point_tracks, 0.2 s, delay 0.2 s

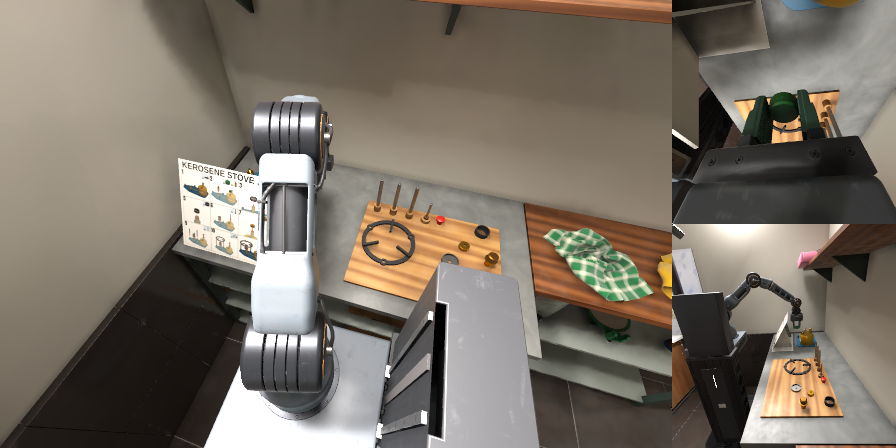R -56 -135 878, 0 62 79, 24 -76 60, 33. Base. Head -75 52. Camera 835, 0 -61 -79
0: (314.5, 146.6, 0.784)
1: (314.4, 184.8, 0.863)
2: (319.1, 173.3, 0.894)
base: (0.000, 0.000, 0.000)
head: (-1.308, 0.909)

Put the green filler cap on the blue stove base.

0: (306.7, 141.2, 0.811)
1: (309.6, 178.4, 0.891)
2: (309.9, 168.0, 0.921)
head: (-1.306, 0.909)
